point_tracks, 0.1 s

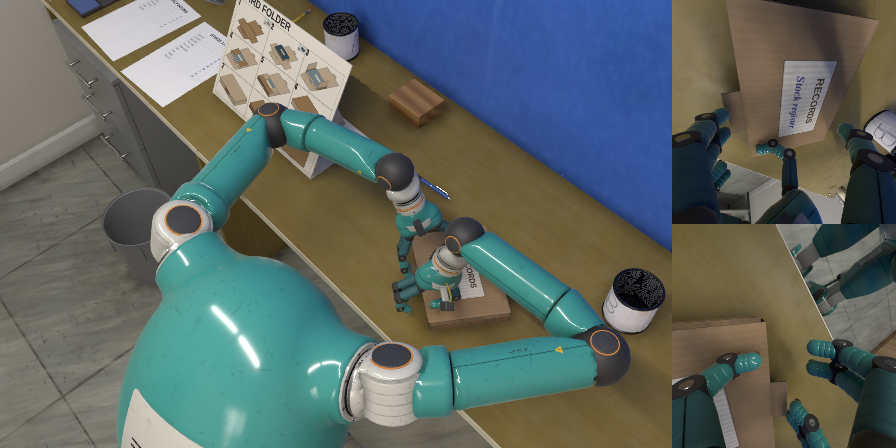R 167 166 1435, -26 61 75, -95 -5 -29, 44, tips 0 -31 130, 12 30 131, -12 30 131. L 208 71 1455, 42 72 56, 91 -35 -24, 120, tips 0 70 146, 12 -67 147, -12 -68 146. Base. Camera 1302, -7 -60 -80
0: (439.8, 272.2, 1.345)
1: (432.2, 305.6, 1.444)
2: (403.2, 305.2, 1.426)
3: (0.000, -0.031, 0.130)
4: (0.012, 0.030, 0.131)
5: (-0.012, 0.030, 0.131)
10: (415.8, 215.1, 1.388)
11: (469.3, 245.8, 1.439)
12: (404.7, 268.8, 1.472)
13: (0.000, 0.070, 0.146)
14: (0.012, -0.067, 0.147)
15: (-0.012, -0.068, 0.146)
base: (0.000, 0.000, 0.000)

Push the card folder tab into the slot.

0: (440.8, 273.6, 1.349)
1: (432.7, 307.2, 1.448)
2: (402.7, 306.4, 1.428)
3: (0.000, -0.034, 0.131)
10: (413.8, 216.2, 1.389)
11: (467.1, 247.2, 1.437)
12: (405.6, 270.2, 1.470)
13: (0.000, 0.068, 0.145)
14: (0.012, -0.064, 0.147)
15: (-0.012, -0.064, 0.146)
base: (0.000, 0.000, 0.001)
